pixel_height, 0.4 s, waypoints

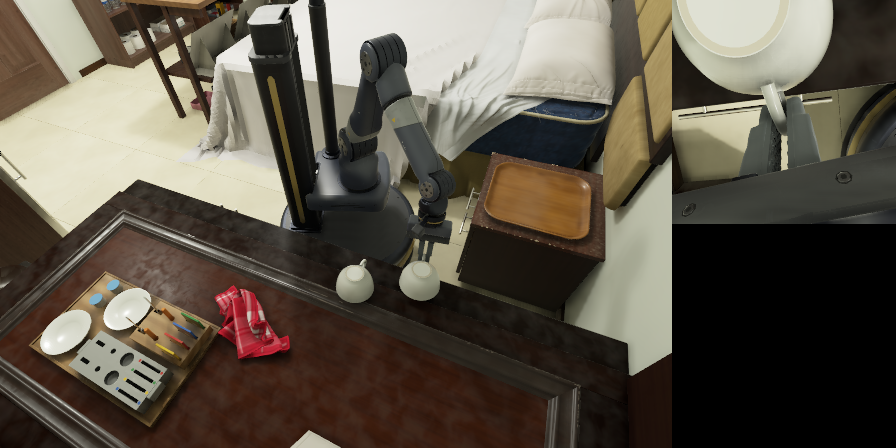R 182 820 571, -8 95 -29, -95 1 30, 8. Base. Camera 996, -6 75 65, 100 8 0

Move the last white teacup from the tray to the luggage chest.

R408274158499515501492 B500500500
